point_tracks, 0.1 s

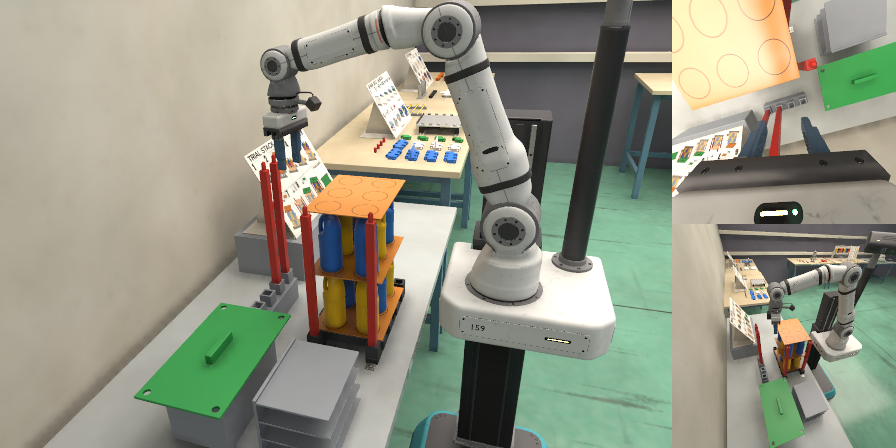R -111 -149 1192, 5 90 43, -52 39 -76, 48. Base. Camera 868, -5 -90 -43
0: (283.8, 109.8, 1.140)
1: (296.7, 156.0, 1.218)
2: (279.8, 164.6, 1.166)
base: (0.000, 0.000, 0.000)

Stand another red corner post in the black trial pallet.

0: (282.1, 107.7, 1.152)
1: (292.9, 153.3, 1.232)
2: (280.1, 162.2, 1.175)
